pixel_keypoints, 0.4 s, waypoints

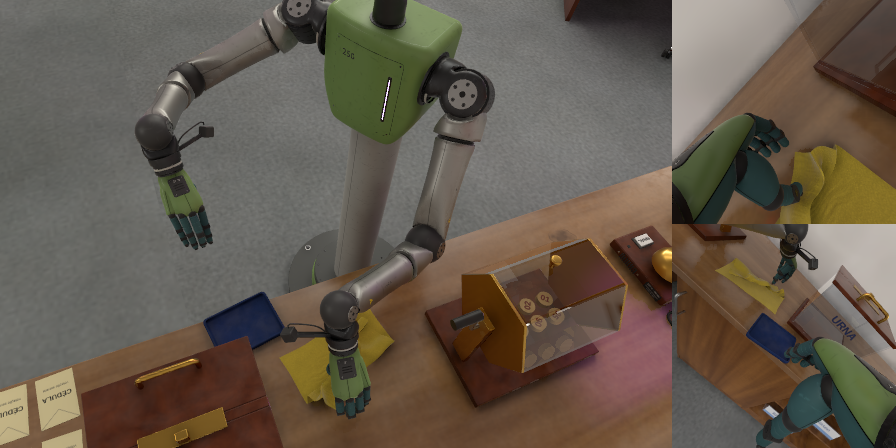R -316 -6 1103, -7 57 82, 51 72 -46, 96, tips 15 -12 123, 21 106 124, 4 106 125, -13 107 122, -28 104 102. L 6 359 1032, -4 55 83, -23 -82 53, 50, tips 15 -14 124, 21 -79 125, 4 -79 125, -13 -80 122, -27 -82 109. Camera 1094, 6 -56 -82

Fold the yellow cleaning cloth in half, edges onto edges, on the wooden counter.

R351445500 L507725502503724504504778498t500500501m500500500r500501500l500500500
